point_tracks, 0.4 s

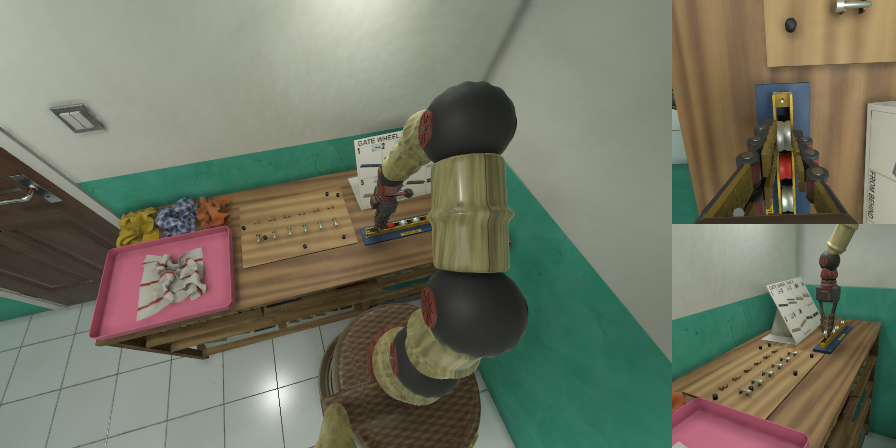R 164 -4 982, 0 52 85, -25 -83 50, 16. Base. Camera 931, 0 -52 -85
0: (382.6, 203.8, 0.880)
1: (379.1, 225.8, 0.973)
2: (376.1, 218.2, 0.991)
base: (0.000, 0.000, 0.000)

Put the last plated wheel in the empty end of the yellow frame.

0: (382.4, 205.5, 0.889)
1: (378.7, 226.4, 0.985)
2: (376.3, 220.4, 0.999)
